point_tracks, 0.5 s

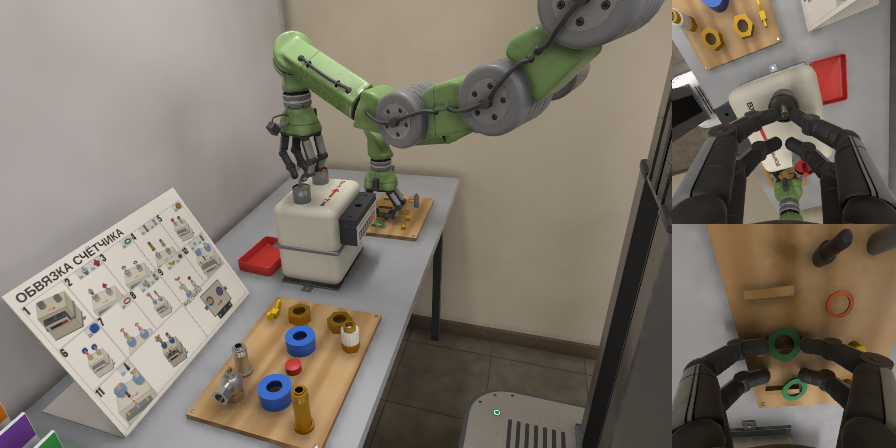R 134 -20 1429, 6 90 43, 91 13 -40, 30, tips 18 -22 131, 18 23 131, -18 23 131, -18 -23 131. L -70 -117 1096, 7 88 47, -75 -26 60, 12, tips 18 14 146, 18 -14 146, -18 -10 145, -18 10 145. Base. Camera 1370, -7 -88 -46
0: (380.0, 177.7, 1.377)
1: (372.8, 215.0, 1.439)
2: (388.7, 217.2, 1.419)
3: (0.018, -0.022, 0.131)
4: (0.018, 0.023, 0.131)
5: (-0.018, 0.023, 0.131)
6: (-0.018, -0.023, 0.131)
10: (298.5, 118.7, 1.039)
11: (299.0, 169.6, 1.105)
12: (309.1, 172.3, 1.086)
13: (0.018, 0.014, 0.146)
14: (0.018, -0.014, 0.146)
15: (-0.018, -0.010, 0.145)
16: (-0.018, 0.010, 0.145)
base: (0.000, 0.000, 0.000)

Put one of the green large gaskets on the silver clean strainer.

0: (380.2, 177.7, 1.378)
1: (375.4, 215.3, 1.436)
2: (386.2, 216.8, 1.423)
3: (0.018, -0.017, 0.129)
4: (0.018, 0.016, 0.129)
5: (-0.018, 0.016, 0.128)
6: (-0.018, -0.016, 0.128)
10: (283.2, 130.1, 0.968)
11: (280.2, 182.4, 1.042)
12: (300.2, 188.5, 1.006)
13: (0.018, 0.028, 0.147)
14: (0.018, -0.028, 0.147)
15: (-0.018, -0.028, 0.146)
16: (-0.018, 0.028, 0.146)
